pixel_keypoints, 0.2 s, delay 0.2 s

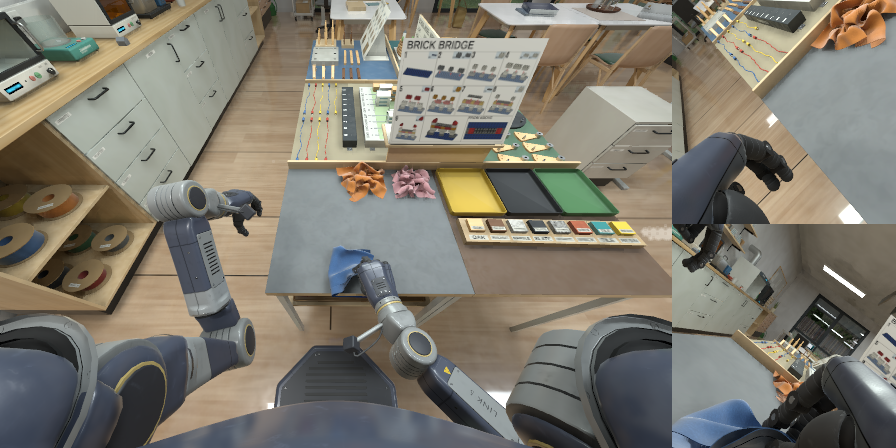R 62 125 601, -17 -1 99, -23 -97 -5, 0, tips 14 35 125, 25 49 125, 2 49 126, -10 43 56, -21 42 51. L -236 -6 621, -1 58 81, -20 80 -57, 55, tips 15 -12 124, 24 -82 125, 6 -82 125, -10 -40 66, -21 -40 59. Base. Head 0 54. Camera 645, 0 -58 -81

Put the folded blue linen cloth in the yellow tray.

R540545473526548476523536479t503526490i495489495m503490494r500500500l501500500 L399450501409514497421478504t500500500m500500500r500500499l500500500 B500500500
